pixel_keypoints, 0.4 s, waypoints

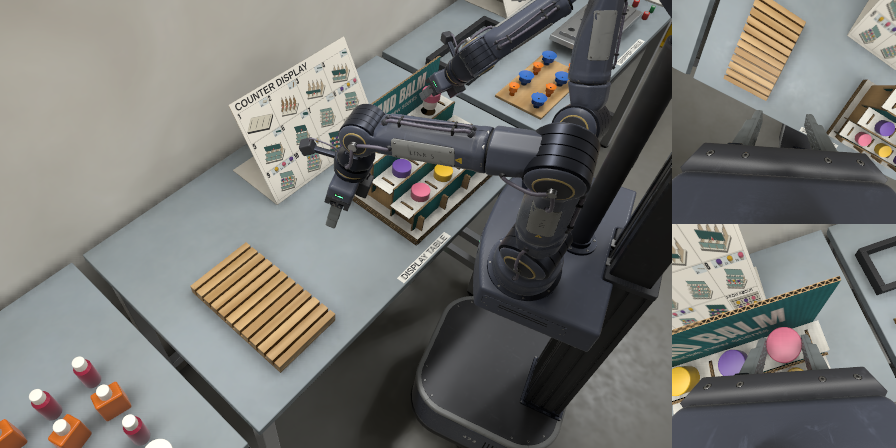R 257 -353 1510, -31 14 94, 84 -42 34, 48. L 3 -30 1124, -19 56 80, 33 -74 59, 61. Base. Camera 1183, 0 -63 -78

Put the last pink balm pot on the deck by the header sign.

R615286512585316512602305510 L514418500 B500500500
